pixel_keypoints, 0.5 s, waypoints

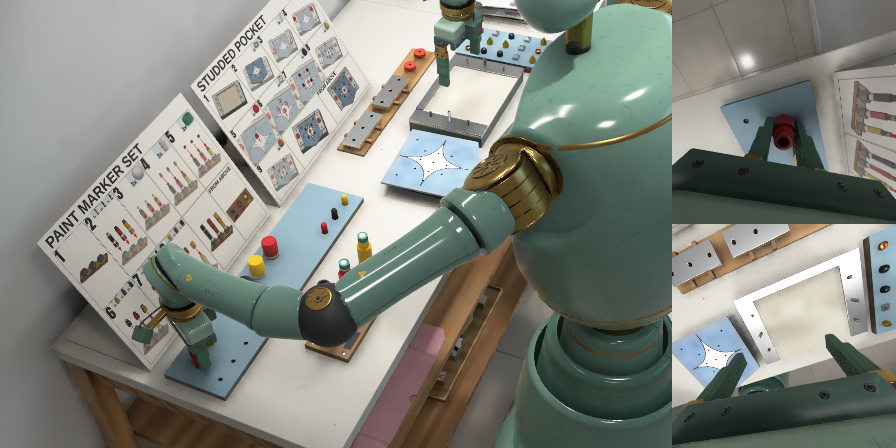R 251 -323 2073, 11 71 69, 58 -62 53, 110. L -234 223 1750, 11 71 69, -54 -54 65, 28. Base. Camera 1379, -11 -71 -69

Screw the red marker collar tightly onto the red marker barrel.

R620185500 L346617495356675494368699496 B500500500
